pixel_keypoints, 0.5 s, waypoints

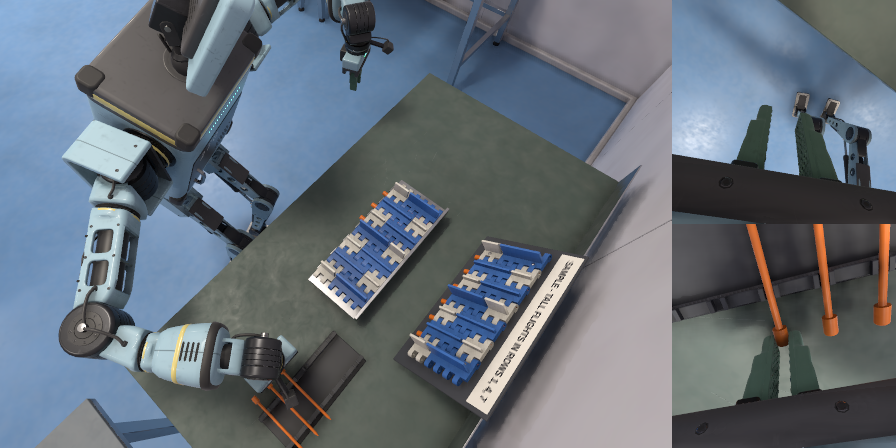R -136 337 872, 1 43 90, -66 68 -31, 11. L 59 -430 1126, 0 44 90, -36 84 -40, 24. Base. Camera 962, -1 -43 -90

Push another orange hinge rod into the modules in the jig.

R423646514436656510430665514 L520237500
